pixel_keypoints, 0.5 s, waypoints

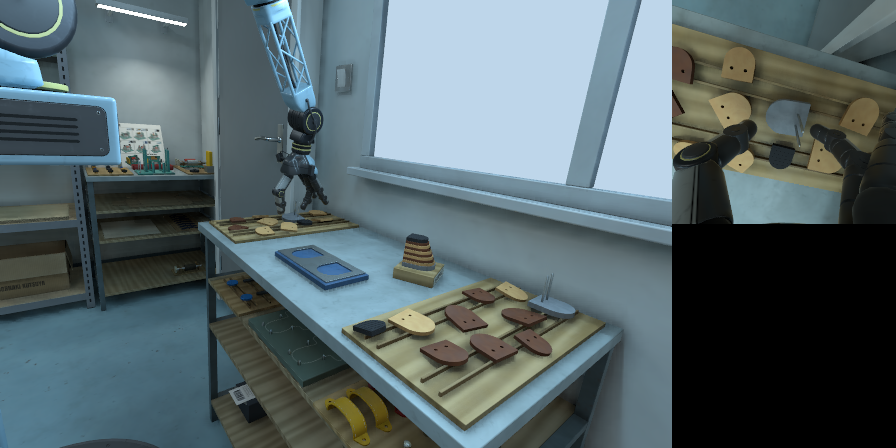R -140 -61 1153, -18 91 37, 67 -16 73, 72, tips 0 -49 176, 30 124 158, 0 46 178, -30 122 160. Base. Camera 307, 7 -96 -25

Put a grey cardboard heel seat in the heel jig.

R463429511448484511466478507t500500500i500501499m500500500r500504496
